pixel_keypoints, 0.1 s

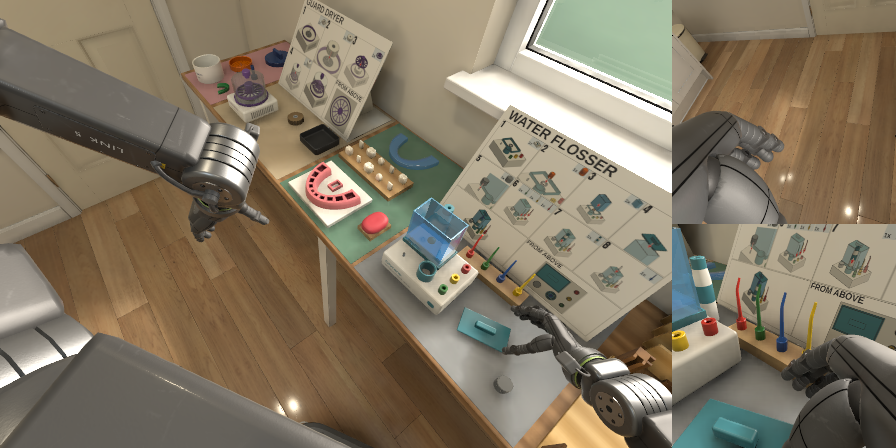R 339 203 634, -56 21 80, 49 -70 52, 76, tips 13 -5 105, 18 84 106, 4 84 106, -10 84 102, -23 84 88. L -165 -5 549, 28 38 88, 96 -3 -29, 81, tips 13 10 103, 18 -89 104, 3 -89 105, -11 -90 102, -24 -88 86. Base. Camera 684, 0 -60 -80

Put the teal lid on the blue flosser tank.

R747666503670697500680628505t500500500i500500500m500501500r500500500l500500499 L351442500 B500500500
